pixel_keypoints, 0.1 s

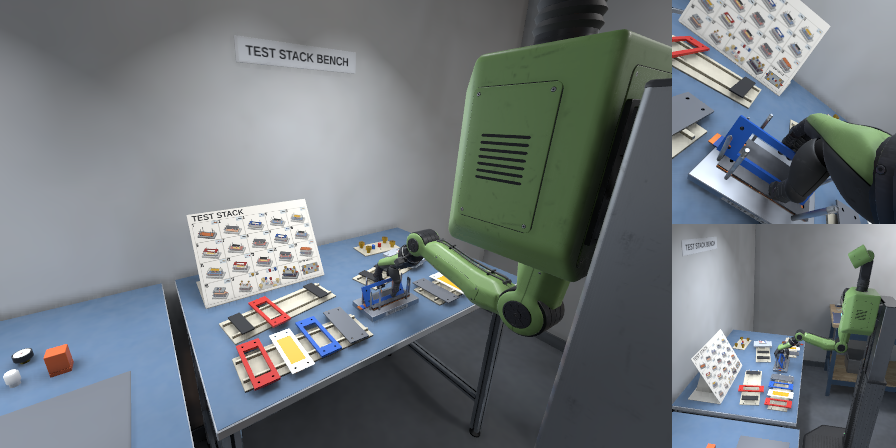R 160 202 960, -2 93 35, -54 -31 78, 41, tips 15 19 124, 24 75 125, 6 75 125, -10 40 66. Base. Camera 559, 1 -95 -32

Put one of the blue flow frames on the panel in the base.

R552549503557609496542593504t500500500i500500500m500500500r500500503 B500500500
